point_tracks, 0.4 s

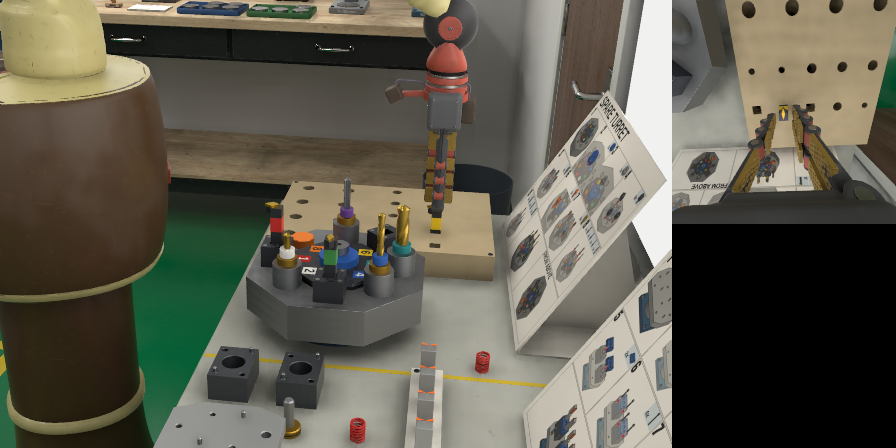R 168 -48 1359, -2 91 41, 14 -40 91, 26. Base. Camera 572, 2 -91 -41
0: (442.5, 123.3, 1.310)
1: (437.1, 199.1, 1.338)
2: (437.8, 188.6, 1.380)
base: (0.000, 0.000, 0.000)

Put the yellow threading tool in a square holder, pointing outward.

0: (441.7, 143.4, 1.323)
1: (436.5, 218.1, 1.351)
2: (437.1, 207.1, 1.394)
